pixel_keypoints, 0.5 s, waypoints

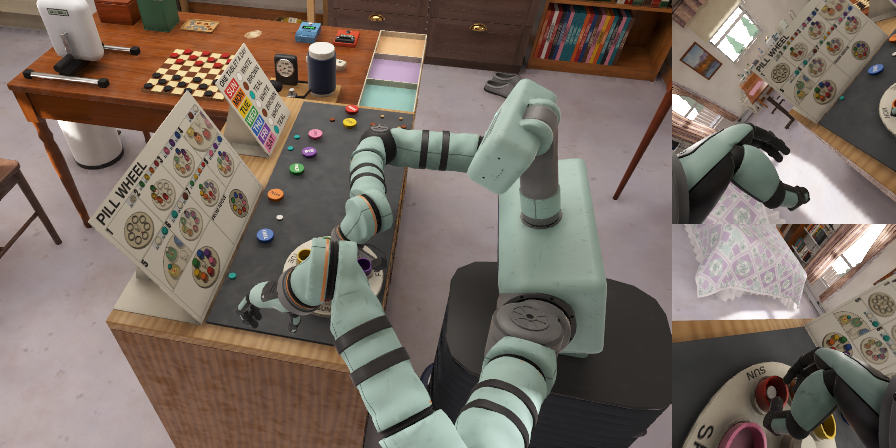R -20 128 1042, 8 67 74, -98 20 -8, 12, tips 15 22 91, 14 57 92, 5 36 62. L -95 151 790, 0 70 72, 96 21 -20, 45, tips 13 -11 105, 18 -69 106, 3 -68 105. Camera 881, 1 -70 -72

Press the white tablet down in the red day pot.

R480531488500583491470593487t498478511i499522512m500500500 L430572500458654499417636501t500501500i500500500m500500501
